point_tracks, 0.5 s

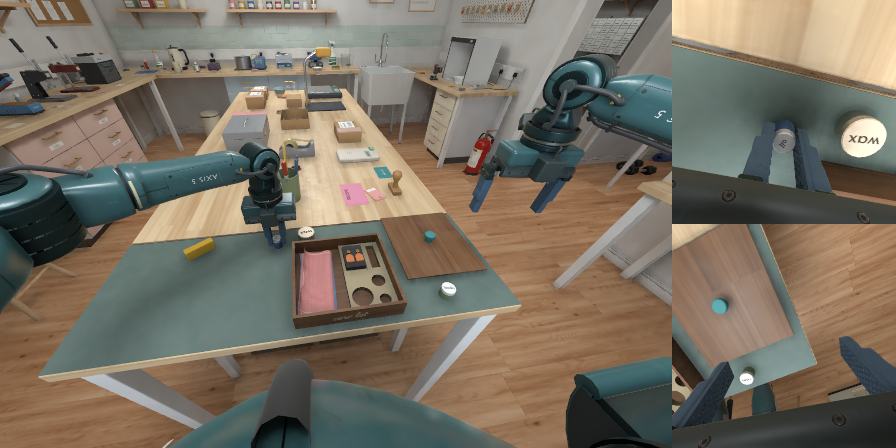R 335 -37 457, 1 76 65, 100 1 -3, 110. L -147 38 584, 0 76 65, 99 -9 11, 20. Base. Camera 437, 0 -75 -66
0: (540.7, 144.4, 0.379)
1: (472.1, 203.8, 0.459)
2: (539.8, 204.6, 0.456)
10: (267.1, 198.3, 0.506)
11: (284.3, 237.2, 0.586)
12: (267.9, 238.9, 0.581)
base: (0.000, 0.000, 0.000)

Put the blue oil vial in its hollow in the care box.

10: (266.5, 181.3, 0.471)
11: (280.5, 225.6, 0.550)
12: (271.9, 226.4, 0.548)
